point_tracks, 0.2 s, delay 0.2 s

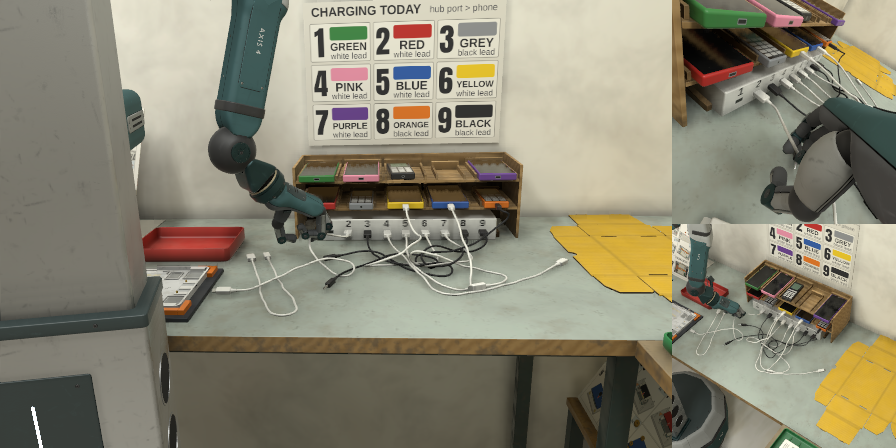R -62 37 1032, -3 83 56, 99 -7 15, 10, tips 17 29 106, 17 65 108, 6 43 75. Base. Camera 1178, -3 -96 -29
0: (301.3, 186.8, 0.965)
1: (293.6, 243.4, 1.030)
2: (309.9, 242.1, 1.035)
3: (0.017, 0.029, 0.106)
4: (0.017, 0.065, 0.108)
5: (0.006, 0.043, 0.075)
base: (0.000, 0.000, 0.000)

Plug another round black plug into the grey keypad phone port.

0: (293.8, 188.0, 0.967)
1: (286.4, 245.5, 1.029)
2: (302.2, 244.0, 1.034)
4: (0.017, 0.064, 0.107)
5: (0.006, 0.044, 0.075)
base: (0.000, 0.000, 0.001)
